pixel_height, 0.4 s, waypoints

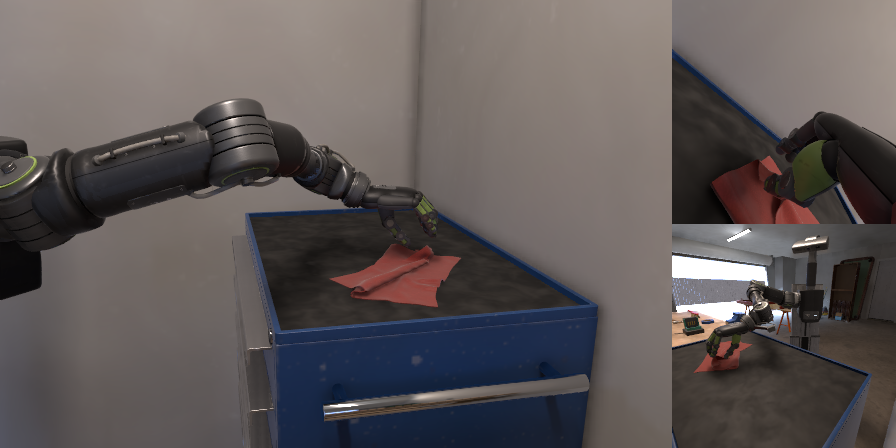R 149 272 1007, 45 89 1, 89 -45 3, 29, tips 17 27 114, 25 71 114, 6 73 114, -11 73 111, -28 74 99. Camera 428, 0 25 97, 100 0 0

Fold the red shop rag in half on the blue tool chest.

R422242138500500503499t500500500i500502500m500500500r500500500l500500500
